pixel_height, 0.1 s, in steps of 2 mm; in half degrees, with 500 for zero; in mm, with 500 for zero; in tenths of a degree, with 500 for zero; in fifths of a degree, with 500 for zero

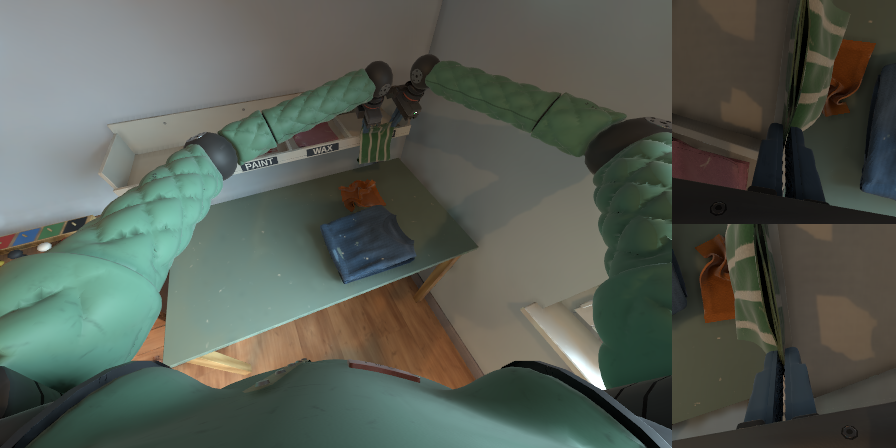R 221 452 842, -23 92 31, -42 -38 82, 4. L 109 450 797, -4 92 38, 24 38 -89, 5. Base. Head 0 52. Camera 1619, 0 79 61, 100 0 0

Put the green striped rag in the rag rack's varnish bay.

R389120580499500499496 L361125581500500500501 B500500500
